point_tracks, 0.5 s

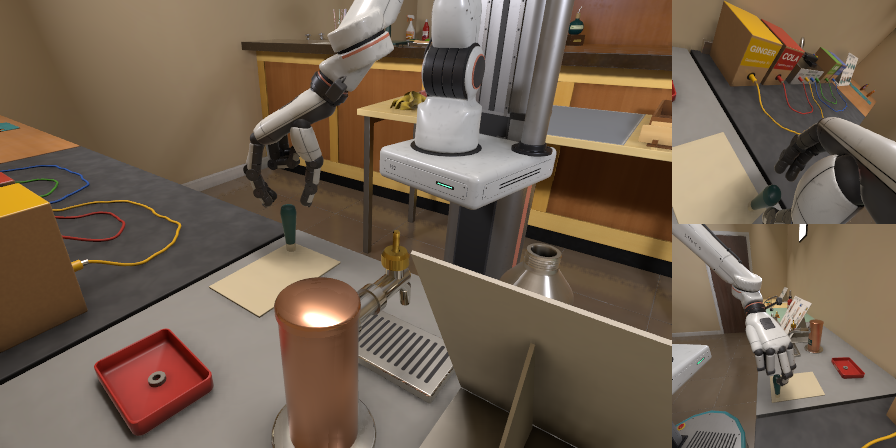R -90 -53 773, 3 89 45, -98 -8 21, 50, tips 21 31 177, 33 102 179, 9 102 178, -14 57 94, -30 55 85. Base. Camera 415, -2 -89 -45
0: (280.7, 129.5, 0.719)
1: (304.4, 195.4, 0.766)
2: (268.4, 193.0, 0.780)
3: (0.021, 0.031, 0.177)
4: (0.033, 0.102, 0.179)
5: (0.009, 0.102, 0.178)
6: (-0.014, 0.057, 0.094)
7: (-0.030, 0.055, 0.085)
base: (0.000, 0.000, 0.000)

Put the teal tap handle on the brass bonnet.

0: (282.5, 151.7, 0.736)
1: (305.4, 214.8, 0.783)
2: (270.1, 212.1, 0.798)
3: (0.021, 0.031, 0.176)
